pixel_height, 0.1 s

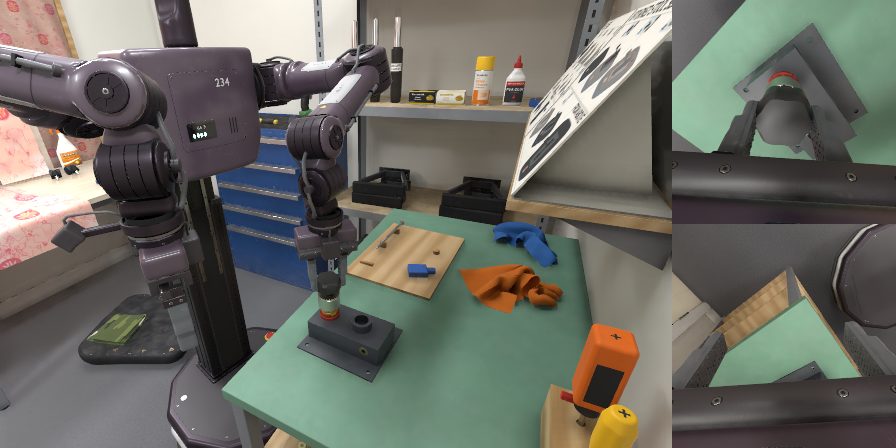R -229 314 378, 0 100 0, -50 0 87, 110. L -31 403 568, 0 100 0, 96 0 27, 46. Camera 534, -2 44 90, 100 4 0

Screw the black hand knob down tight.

R180312219500500500500 L327280130500504500490
